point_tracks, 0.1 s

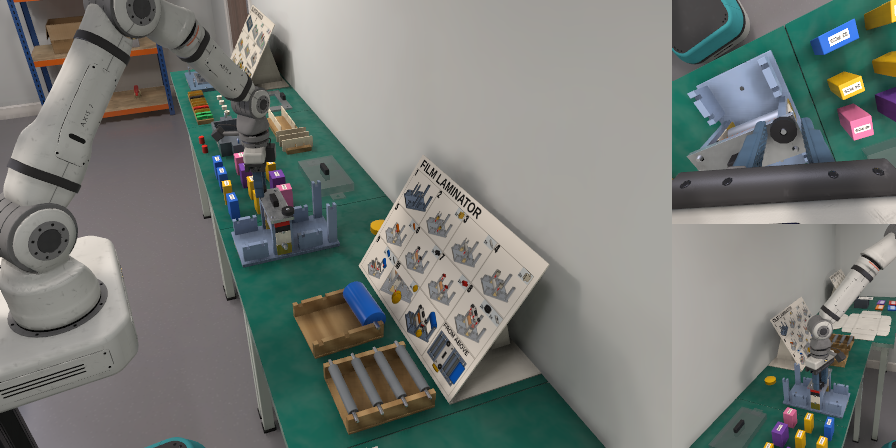R -187 -90 1354, 3 84 55, -1 -55 84, 39. Base. Camera 789, -3 -84 -55
0: (254.5, 142.4, 1.288)
1: (258.4, 192.8, 1.330)
2: (260.8, 181.0, 1.379)
base: (0.000, 0.000, 0.000)

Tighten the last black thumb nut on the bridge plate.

0: (254.7, 142.5, 1.289)
1: (264.6, 191.9, 1.333)
2: (255.0, 182.0, 1.376)
